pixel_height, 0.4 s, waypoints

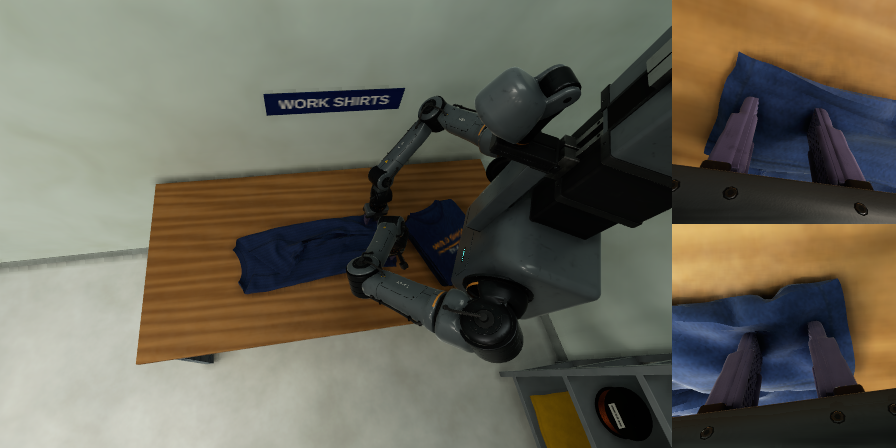R 258 1243 642, 0 100 -1, 97 0 25, 42. L 307 1244 465, -1 100 0, -97 -1 -25, 44. Base. Camera 1271, 7 89 44, 100 -8 0

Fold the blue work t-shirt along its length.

R370219020500500500503 L384257020500500500510
